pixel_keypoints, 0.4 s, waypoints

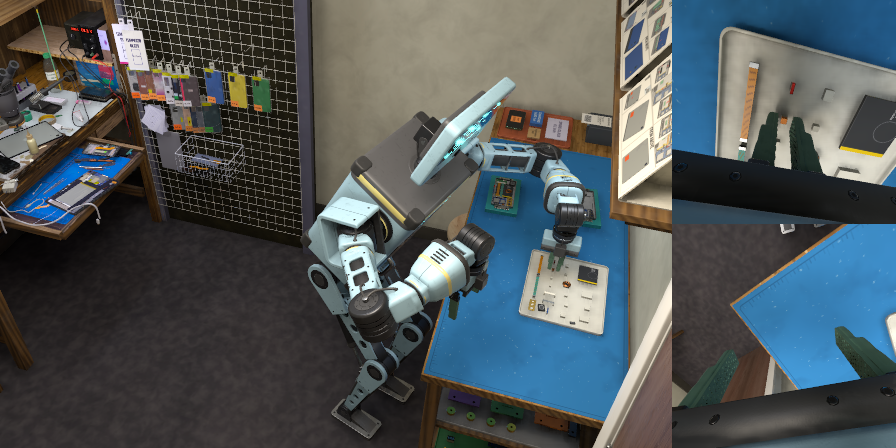R 336 201 1730, 0 76 65, 61 -51 60, 110. L 688 132 2083, 0 76 65, 94 23 -26, 15. Base. Camera 2329, 0 -76 -65

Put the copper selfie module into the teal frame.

R632564500 L724519501 B500500500
